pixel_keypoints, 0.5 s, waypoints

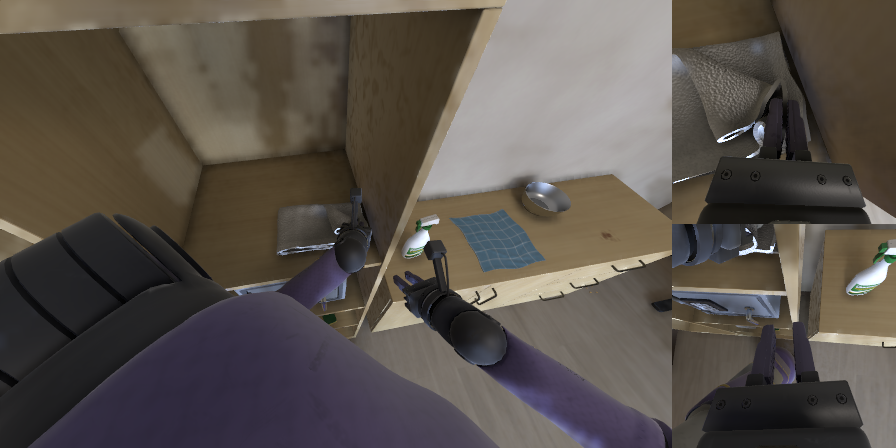R 142 114 466, -25 -20 95, 94 -28 19, 17. L 57 4 581, 18 -30 94, 97 19 -13, 4. Head 35 55. Camera 1749, 0 -57 -82

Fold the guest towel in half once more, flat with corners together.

R608629500 L517532528529508522514503525
